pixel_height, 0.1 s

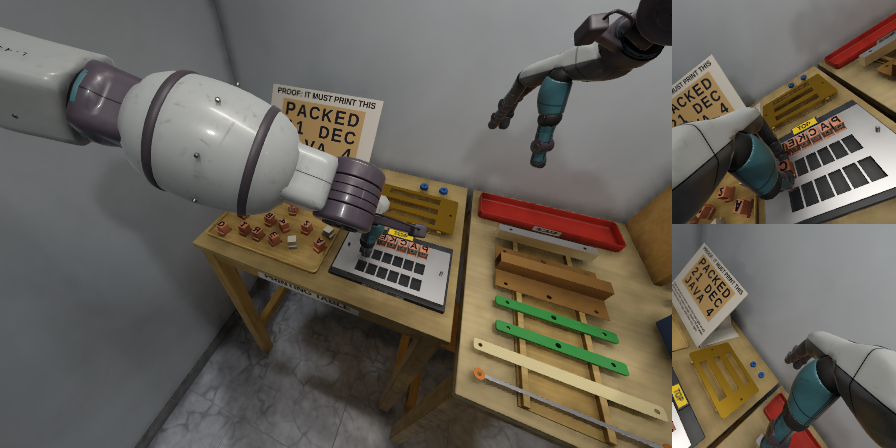R 343 238 460, 0 100 0, -5 0 100, 119, tips 21 -14 152, 30 130 154, 6 130 155. L 72 445 372, 0 100 0, -30 0 -95, 6, tips 21 -39 153, 24 -73 155, 9 -56 79. Base. Head -3 46. Camera 496, 0 72 70, 100 0 0

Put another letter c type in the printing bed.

R516136257t500500500i500500500m500500500 L367243049500500500494t502486496i502513496m500500500 B500500500
